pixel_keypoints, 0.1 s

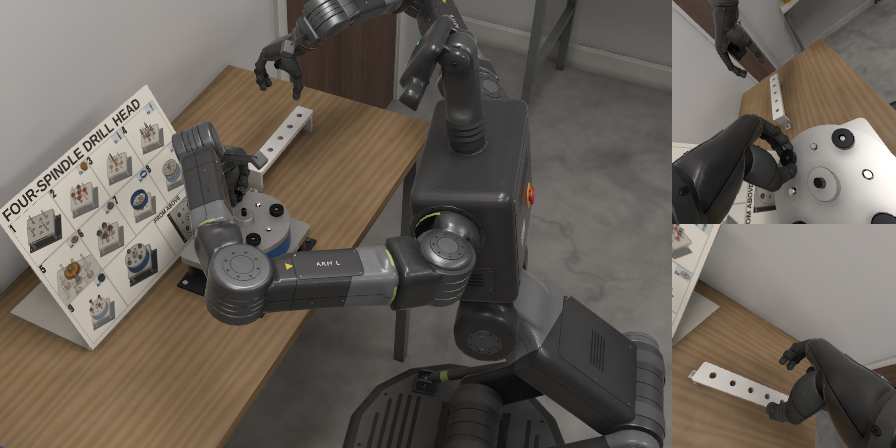R -113 -278 2068, 0 74 67, -83 -37 41, 60, tips 14 9 124, 24 84 126, 6 84 125, -10 40 66, -21 40 59. L -191 -56 1906, 1 73 68, -24 67 -71, 17, tips 17 -29 124, 24 -62 126, 6 -61 125, -10 -43 55, -22 -42 50. Camera 1391, 0 -73 -68

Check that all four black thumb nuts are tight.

R442221500461307499428287501t500500500i499500500m500500500r500500500l500500500 L394381500397461503402450498t501467487i496523491m499511495r500501500l500500500
